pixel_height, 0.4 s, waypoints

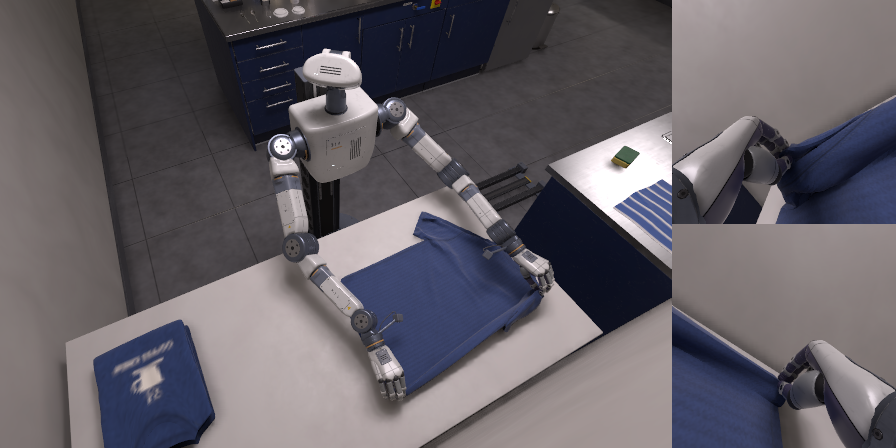R 182 1143 224, 27 76 -59, 31 -65 -69, 0, tips 13 46 122, 16 59 125, 3 58 126, -12 52 122, -28 53 109. L 667 1101 525, 37 77 -52, -45 64 62, 0, tips 17 -47 121, 21 -60 126, 4 -56 124, -13 -53 122, -28 -54 109. Base. Camera 1183, 0 81 59, 100 0 0

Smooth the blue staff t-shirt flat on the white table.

R397390031505500503500t507528484i504478491m501489495r500500500l500500500 L530287054506500503500t503474485i498521491m501508496r500499500 B500500500
